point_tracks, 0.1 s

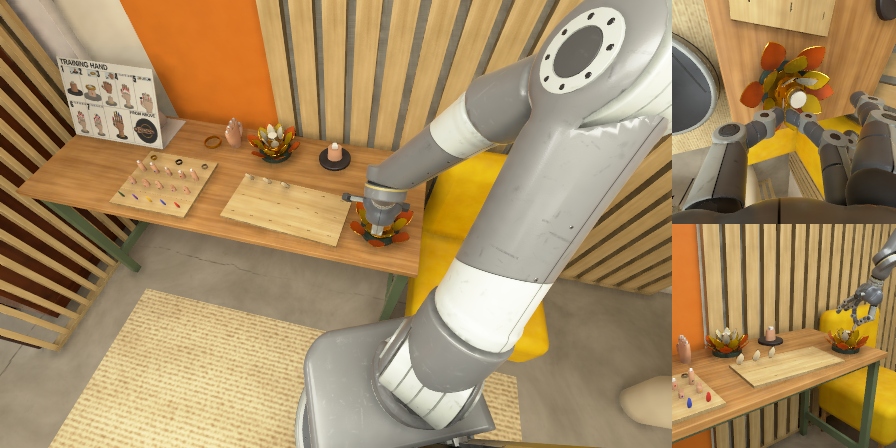R 129 -21 886, 9 23 97, 24 -95 20, 0, tips 0 -11 175, 30 94 176, 0 9 177, -30 102 174. Base. Head -10 56. Camera 881, 0 -56 -83
0: (381.5, 203.9, 0.770)
1: (378.5, 219.0, 0.884)
2: (379.9, 212.5, 0.888)
3: (0.000, -0.011, 0.175)
4: (0.030, 0.094, 0.176)
5: (0.000, 0.009, 0.177)
6: (-0.030, 0.102, 0.174)
base: (0.000, 0.000, 0.000)
head: (-0.175, 0.976)

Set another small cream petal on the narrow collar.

0: (381.4, 207.5, 0.792)
1: (378.6, 221.8, 0.906)
2: (380.0, 215.5, 0.910)
3: (0.000, -0.003, 0.172)
5: (0.000, -0.004, 0.172)
6: (-0.030, 0.107, 0.170)
head: (-0.177, 0.976)
